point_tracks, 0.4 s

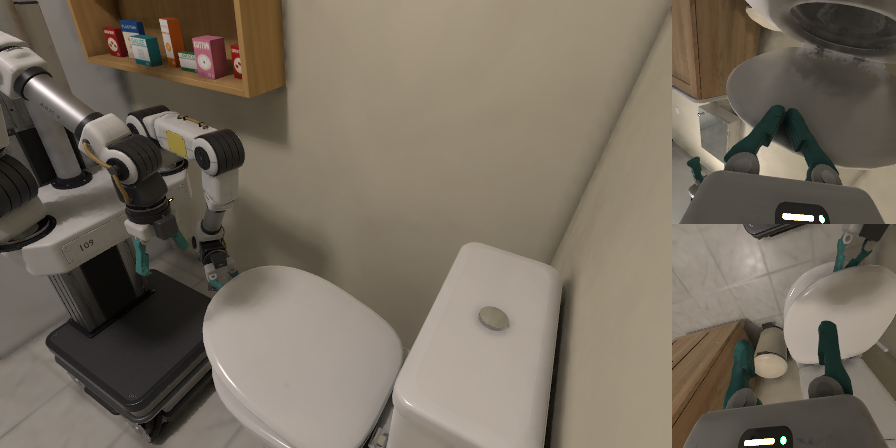R -320 58 694, -3 82 57, 50 -49 72, 72. L -260 166 925, 51 62 -60, 85 -28 44, 0. Camera 1228, 3 -82 -57
0: (145.0, 199.0, 0.625)
1: (140.4, 268.7, 0.661)
2: (181.8, 241.5, 0.727)
10: (214.3, 257.4, 0.997)
11: (233.7, 288.7, 0.930)
12: (225.8, 291.6, 0.921)

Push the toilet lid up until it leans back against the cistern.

0: (145.0, 198.9, 0.625)
1: (140.4, 268.5, 0.661)
2: (181.8, 241.4, 0.727)
10: (215.0, 245.7, 0.965)
11: (237.3, 277.1, 0.902)
12: (229.3, 280.3, 0.893)
